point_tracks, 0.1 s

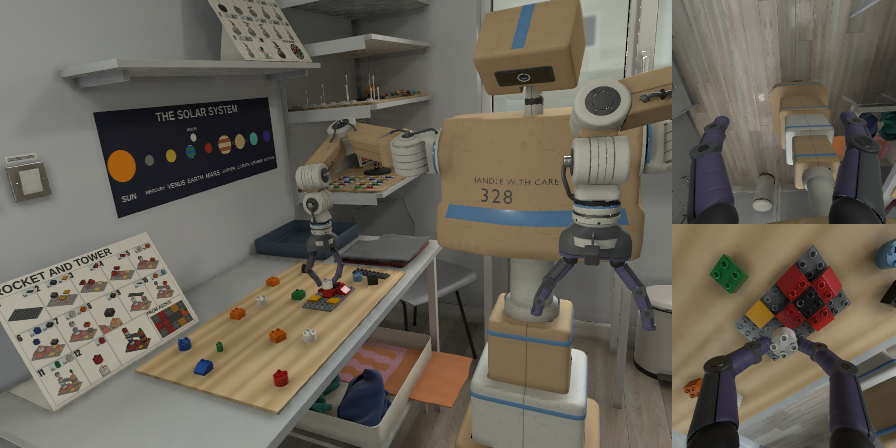R -27 164 1327, 9 96 27, 95 -17 28, 27, tips 0 -22 146, 0 21 146. L 387 138 694, 10 96 27, -87 -5 48, 126, tips 0 75 146, 0 -74 147. Base. Camera 591, -10 -96 -27
0: (321.5, 240.2, 1.295)
1: (318.0, 281.0, 1.321)
2: (333.2, 277.8, 1.333)
3: (0.000, -0.022, 0.146)
4: (0.000, 0.021, 0.146)
10: (593.6, 238.7, 0.661)
11: (537.0, 306.9, 0.729)
12: (647.1, 320.5, 0.659)
13: (0.000, 0.075, 0.146)
14: (0.000, -0.074, 0.147)
base: (0.000, 0.000, 0.000)

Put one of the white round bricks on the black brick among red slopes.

0: (326.4, 236.4, 1.333)
1: (325.3, 275.5, 1.361)
2: (335.4, 273.4, 1.370)
3: (0.000, -0.014, 0.143)
4: (0.000, 0.009, 0.142)
10: (593.4, 238.4, 0.661)
11: (536.9, 306.6, 0.729)
12: (647.0, 320.2, 0.659)
